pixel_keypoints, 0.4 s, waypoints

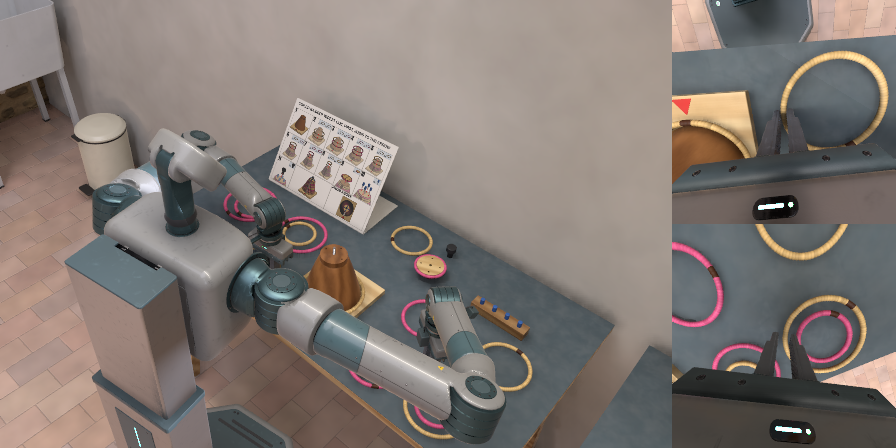R 235 371 1646, -4 75 67, 20 66 -73, 21. L -188 164 1899, -4 74 67, -79 -43 43, 11. Base. Camera 1410, 4 -74 -67

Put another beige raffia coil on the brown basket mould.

L435527489433569488438574491 B500500500
